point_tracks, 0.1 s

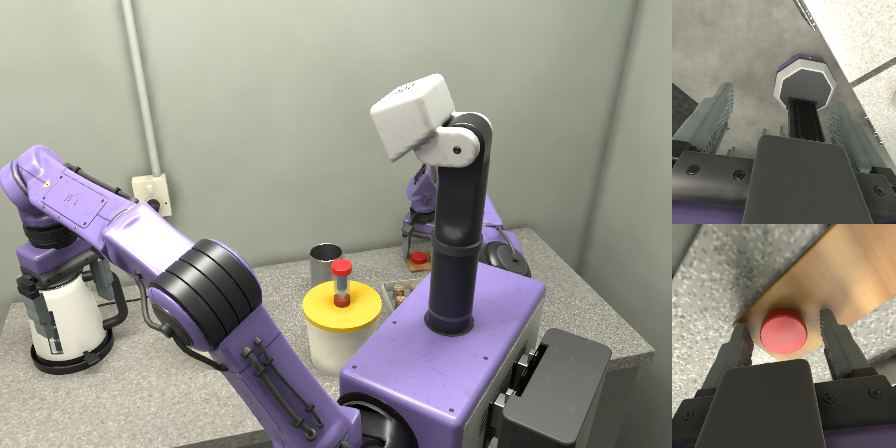R 234 90 1735, 1 86 50, 93 18 -33, 68. L -383 124 913, 2 86 50, 55 -43 72, 94. Base. Camera 977, -2 -86 -50
0: (421.4, 218.0, 1.674)
1: (403.7, 252.3, 1.749)
2: (434.2, 258.4, 1.720)
10: (54.9, 238.0, 0.853)
11: (106.4, 288.1, 0.954)
12: (40.1, 328.9, 0.872)
base: (0.000, 0.000, 0.000)

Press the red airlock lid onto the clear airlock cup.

0: (421.4, 218.1, 1.675)
1: (410.6, 253.7, 1.743)
2: (427.2, 257.0, 1.727)
10: (54.8, 238.1, 0.853)
11: (106.3, 288.2, 0.954)
12: (40.0, 329.0, 0.872)
base: (0.000, 0.000, 0.001)
